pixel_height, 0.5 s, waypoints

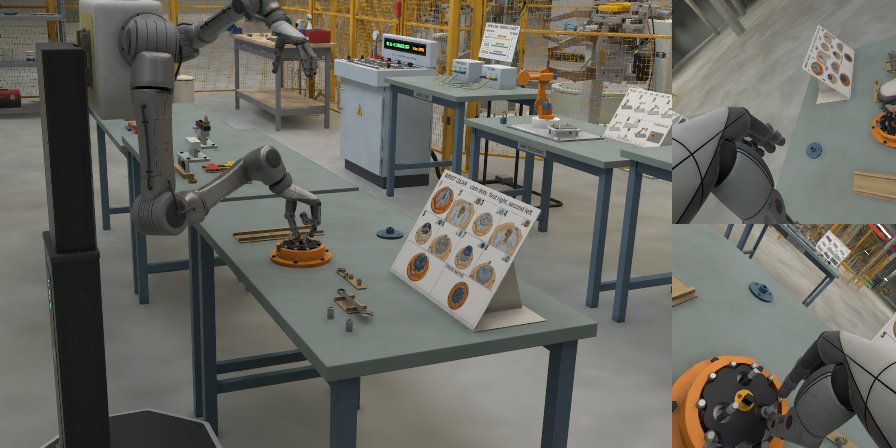R -73 663 2184, 5 100 -3, 93 -3 38, 10, tips 15 32 134, 17 70 136, 7 47 78, -11 43 71. L -129 277 2575, 0 100 0, -89 0 46, 104, tips 9 10 133, 25 -112 135, 6 -113 135, -11 -113 131. Base. Camera 743, 0 28 96, 100 -2 0

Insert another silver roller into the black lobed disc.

R303227093500500500501t500500500i499500500m500500503r500500500 B500500500
